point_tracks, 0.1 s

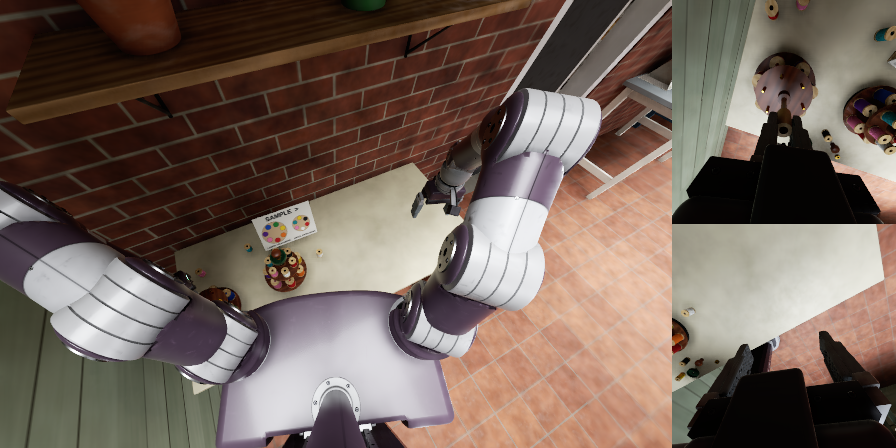R 295 -40 732, 0 51 86, 100 -8 5, 94. L -437 224 708, 0 50 86, 78 -54 32, 20. Base. Camera 1742, 0 -51 -86
0: (445.4, 185.1, 0.629)
1: (411.9, 211.6, 0.730)
2: (447.6, 208.6, 0.735)
10: (165.0, 286.5, 0.604)
11: (196.3, 293.2, 0.714)
12: (183.4, 301.6, 0.702)
base: (0.000, 0.000, 0.000)

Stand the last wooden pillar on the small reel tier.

0: (445.3, 185.1, 0.629)
1: (411.9, 211.6, 0.730)
2: (447.6, 208.6, 0.735)
10: (165.8, 286.8, 0.607)
11: (195.4, 294.3, 0.715)
12: (185.5, 300.8, 0.706)
